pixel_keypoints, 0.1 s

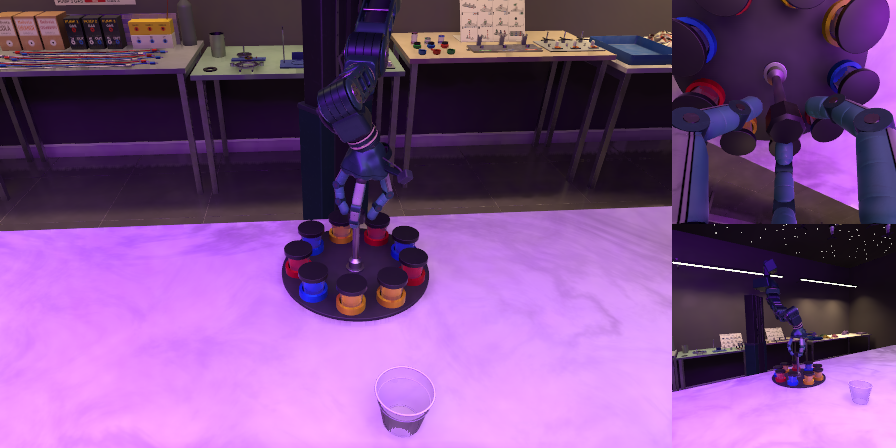R 43 -20 1004, -13 86 50, -94 5 -34, 46, tips 0 -31 152, 27 16 152, -27 15 152. Base. Camera 671, 0 -84 -54

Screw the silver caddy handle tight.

R529403500533482499506485501t500504500i496498500m504497500 B500500500
